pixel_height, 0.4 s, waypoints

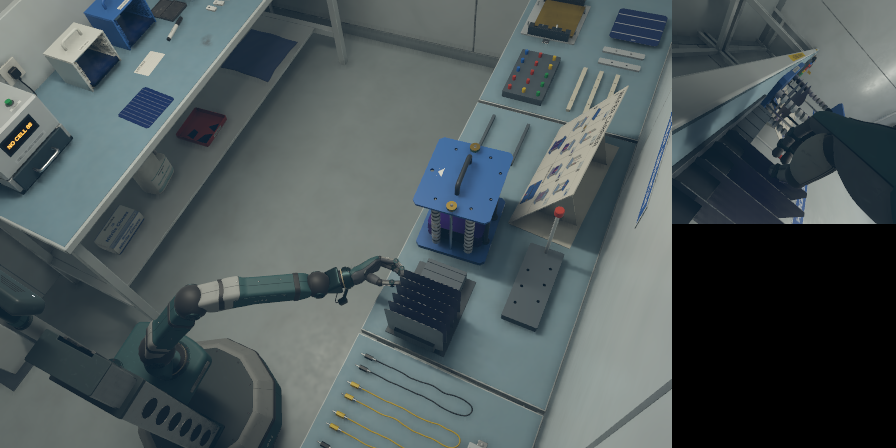R -51 1473 699, 89 0 -45, 45 -1 89, 10, tips 15 34 124, 24 59 125, 6 59 125. Base. Camera 1564, -14 85 52, 99 16 0

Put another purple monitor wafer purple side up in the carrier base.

R405280087498501500499t500500500i500501500m500500500 B500500500
